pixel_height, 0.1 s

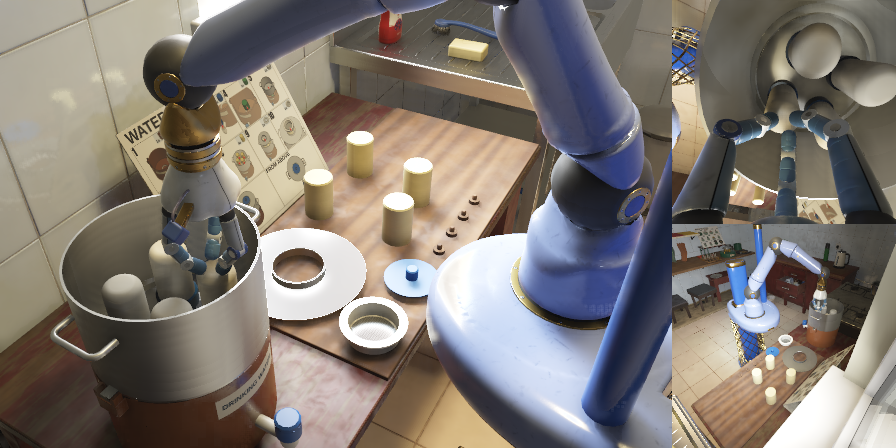R -160 533 608, -1 100 1, -80 -1 60, 16, tips 0 -16 147, 15 7 147, -10 13 146. Base. Camera 805, -1 62 79, 100 1 0

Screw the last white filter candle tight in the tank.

R213262266500501499499t500500500i497502500m495492501 B500500500
